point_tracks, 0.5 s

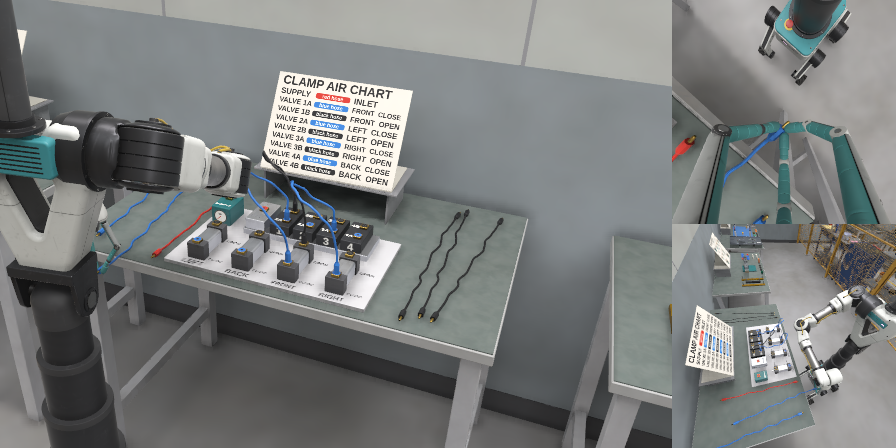R -609 117 1695, -5 87 48, -100 -6 1, 6, tips 0 -13 198, 7 4 197, -7 4 197. Base. Camera 1803, 5 -87 -48
0: (90.1, 227.9, 1.637)
1: (101.4, 269.1, 1.695)
2: (91.2, 268.5, 1.695)
3: (0.000, -0.013, 0.198)
4: (0.007, 0.004, 0.197)
5: (-0.007, 0.004, 0.197)
base: (0.000, 0.000, 0.000)

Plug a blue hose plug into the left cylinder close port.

0: (90.3, 227.7, 1.637)
1: (102.3, 269.0, 1.695)
2: (90.7, 268.4, 1.695)
3: (0.000, -0.014, 0.198)
4: (0.009, 0.005, 0.197)
5: (-0.009, 0.006, 0.197)
